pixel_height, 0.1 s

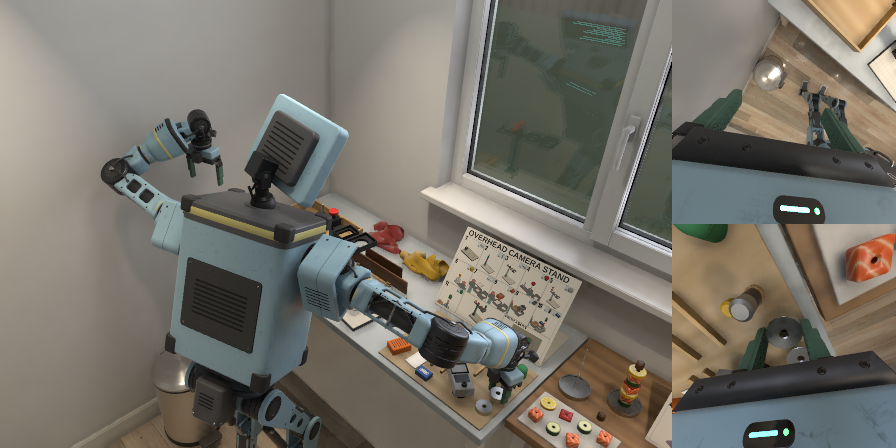R 474 1334 1124, 0 100 -1, 41 -1 -91, 46. L -455 964 1760, -1 100 1, 88 1 -47, 110. Base. Camera 1370, 0 55 83, 100 0 0

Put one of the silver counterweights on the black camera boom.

R497382072500497500490 L205177405 B500500500
